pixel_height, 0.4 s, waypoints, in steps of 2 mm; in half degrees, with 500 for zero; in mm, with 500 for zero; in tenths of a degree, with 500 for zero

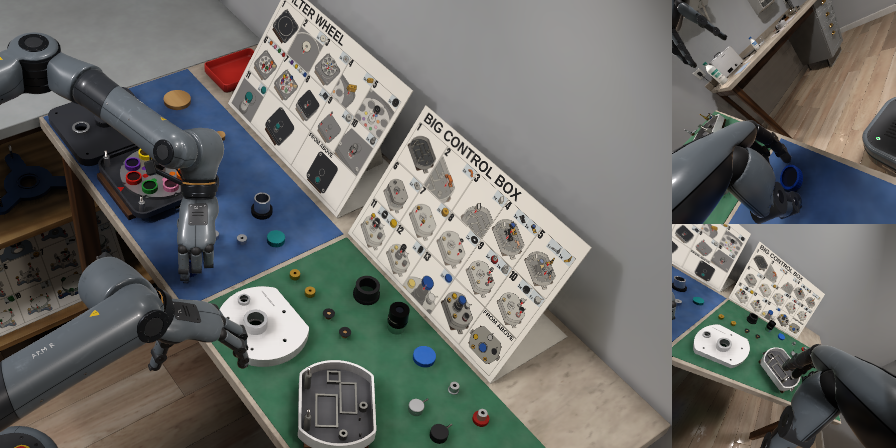R -115 1107 811, 0 100 0, 94 0 35, 96, tips 17 -13 122, 29 106 123, 6 107 125, -18 107 121. L -165 1297 1150, 0 100 0, -9 0 100, 24, tips 16 -18 124, 26 -74 125, 6 -44 75, -13 -40 67. Base. Camera 2180, 6 71 70, 100 -8 0

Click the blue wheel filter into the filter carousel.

R195352537 L190264440500500500489t500494500i499509500m500500500r500500500 B500500500
